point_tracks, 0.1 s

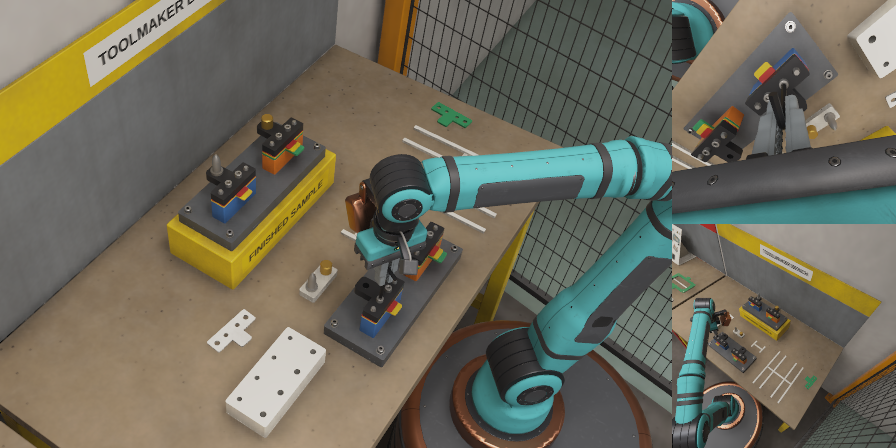R 84 90 1416, -7 65 76, -89 31 -34, 6. Camera 1292, 7 -65 -76
0: (391.6, 230.8, 1.325)
1: (389.6, 272.5, 1.421)
2: (376.9, 277.4, 1.412)

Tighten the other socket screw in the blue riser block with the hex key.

0: (392.0, 230.6, 1.325)
1: (386.2, 271.0, 1.422)
2: (380.9, 278.8, 1.410)
